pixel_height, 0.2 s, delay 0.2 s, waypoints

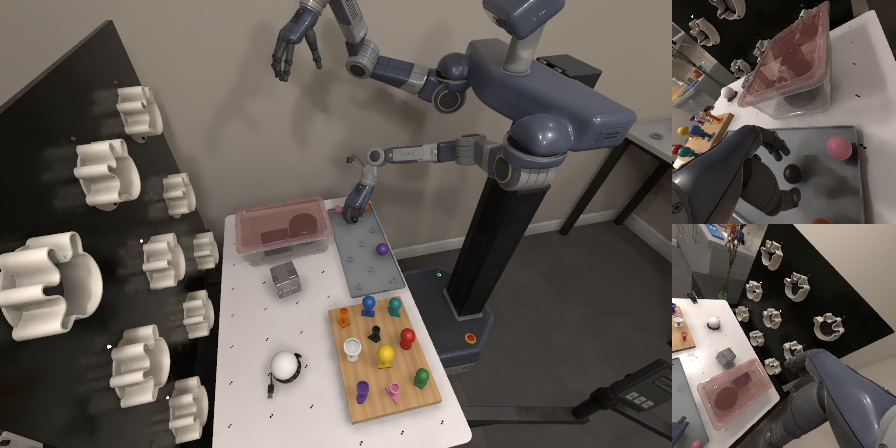R -100 311 898, 0 100 0, -75 0 -66, 96, tips 15 -12 123, 21 106 124, 4 106 125, -13 107 122, -28 104 102. L 43 839 888, 0 100 0, 64 0 76, 46, tips 15 -16 124, 24 -77 126, 6 -77 125, -10 -40 66, -22 -39 59. Base. Camera 881, -2 70 71, 100 3 0

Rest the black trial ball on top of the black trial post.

R301070571t500500500 L353218026500500500493t500496500i500502500m500503500r500500500l500500500 B500500500
